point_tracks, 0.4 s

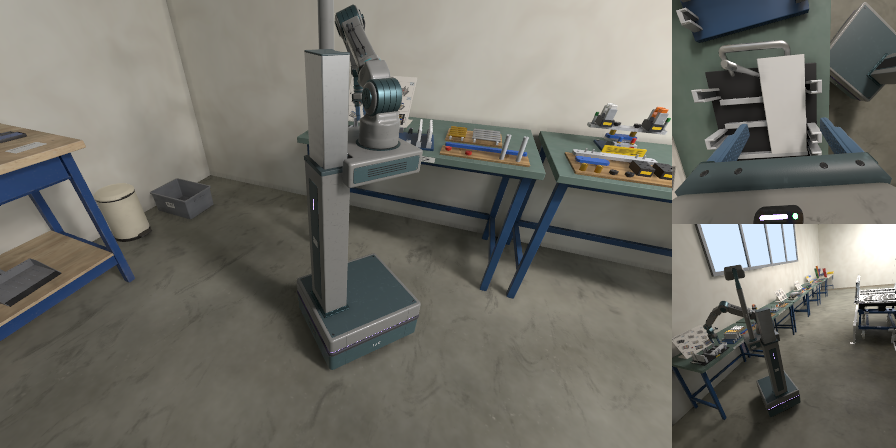R 140 -584 1631, 11 84 53, -38 53 -76, 102. Base. Camera 569, 0 -82 -57
0: (359.5, 90.8, 1.568)
1: (364.4, 111.8, 1.678)
2: (357.3, 117.6, 1.585)
base: (0.000, 0.000, 0.000)

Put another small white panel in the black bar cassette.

0: (359.2, 97.5, 1.584)
1: (364.1, 117.8, 1.694)
2: (357.0, 124.0, 1.602)
